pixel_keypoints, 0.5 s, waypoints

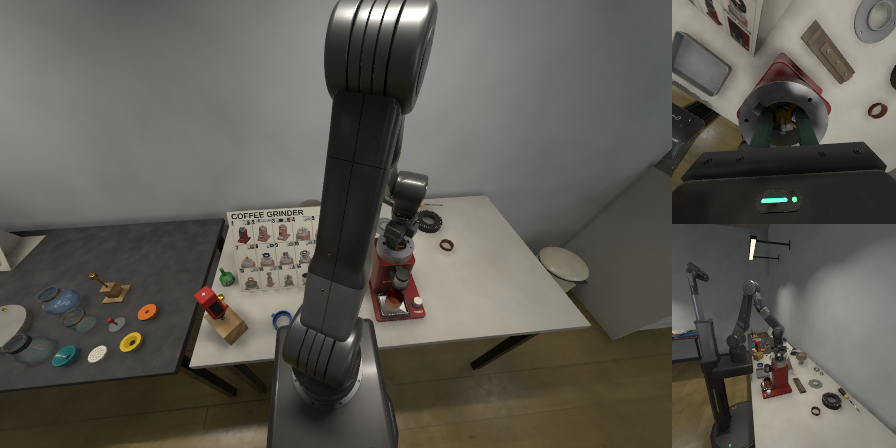R 186 67 755, 1 69 73, 63 -57 53, 31. Base. Camera 816, 0 -69 -73

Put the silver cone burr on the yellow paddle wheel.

R566479474554532471564512483 B500500500
